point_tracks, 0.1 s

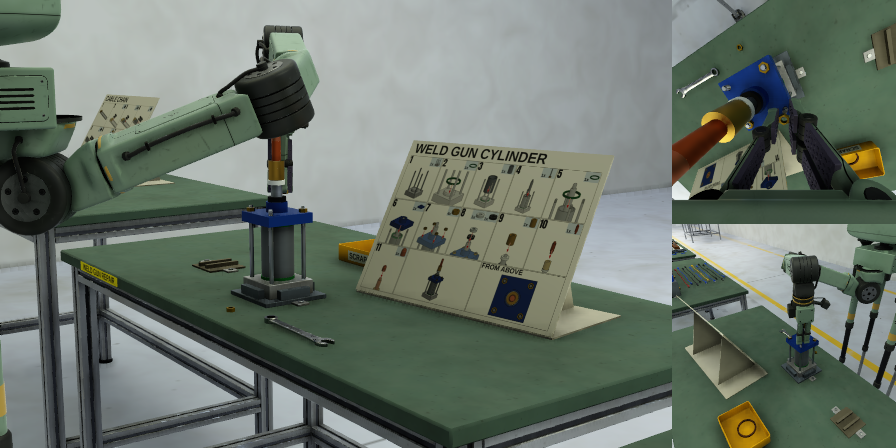R -99 -73 1718, -1 100 4, -17 -4 98, 13. Base. Camera 408, 0 -99 -17
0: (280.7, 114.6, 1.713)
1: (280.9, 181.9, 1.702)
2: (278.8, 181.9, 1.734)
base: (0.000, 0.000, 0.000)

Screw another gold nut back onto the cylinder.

0: (279.6, 123.6, 1.712)
1: (279.7, 191.1, 1.704)
2: (277.9, 190.7, 1.733)
